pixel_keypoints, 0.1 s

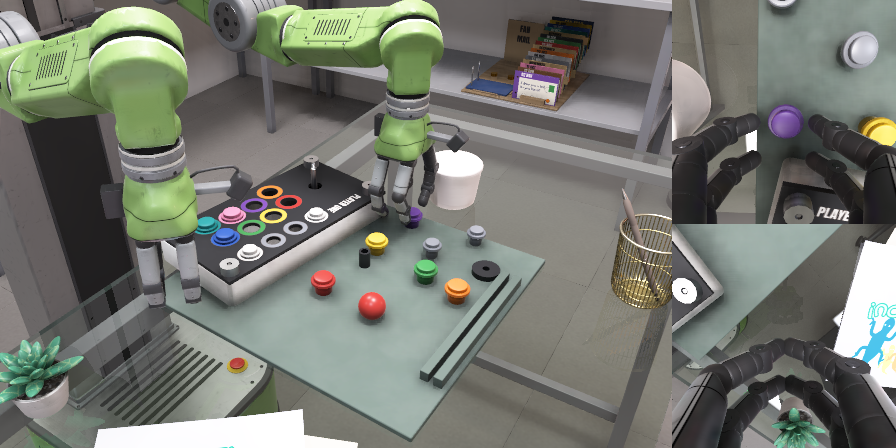R -174 72 695, -1 84 55, 24 53 -81, 0, tips 18 -5 147, 18 6 147, -18 6 146, -18 -5 146. L 102 -31 970, 2 83 55, -55 47 -69, 40, tips 19 28 147, 18 -28 147, -18 -28 147, -18 28 147. Base. Camera 551, -2 -84 -55

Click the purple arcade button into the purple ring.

R324455500t500510495i500485493m500487494r500513494 L568366504557486505574462502i500500500m500501500r500500500 B500500500
